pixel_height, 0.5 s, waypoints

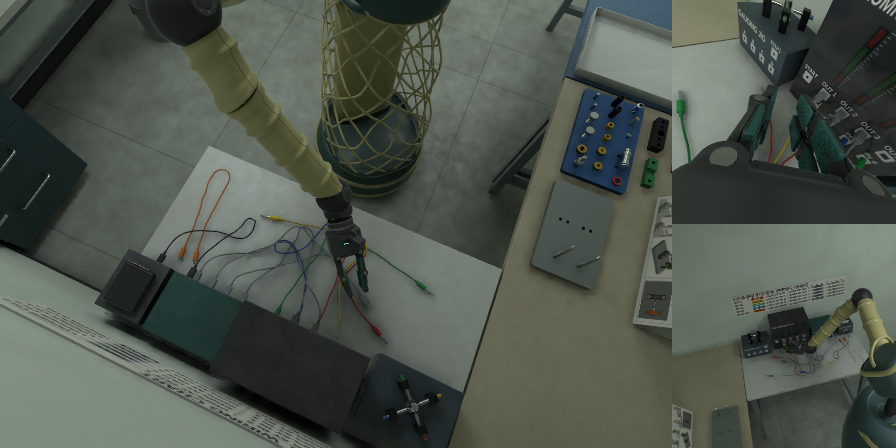R 68 1023 192, 24 53 -81, -96 -2 -30, 28. Base. Camera 1175, 2 95 32, 100 -2 0

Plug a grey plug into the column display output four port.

R368287142506479500500 B500500500
